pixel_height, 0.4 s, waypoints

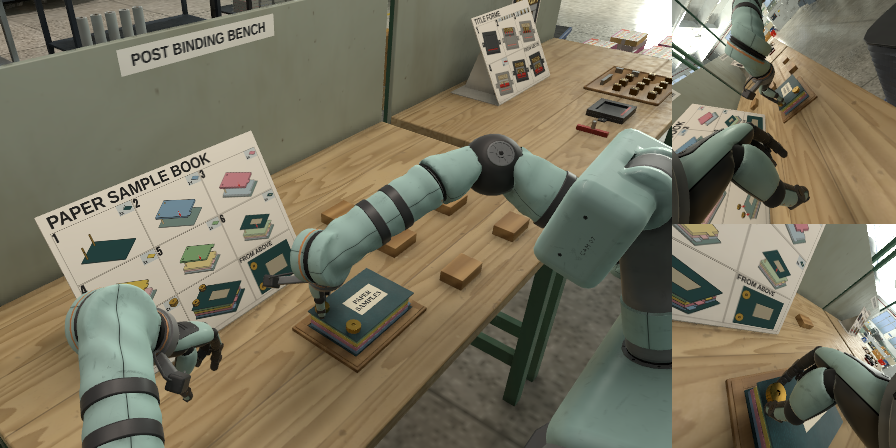R -17 650 734, 0 100 0, 10 0 99, 13, tips 11 22 105, 14 56 105, 6 38 53. L -173 582 511, 0 100 1, -44 1 -90, 29, tips 12 -11 105, 13 -67 105, 5 -37 62. Base. Camera 711, 1 55 84, 100 -1 0

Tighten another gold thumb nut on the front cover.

R321304061499414500506t500496500i500502500m500500501 L201377129500500500501t500500500i500500500m500500499 B500500500
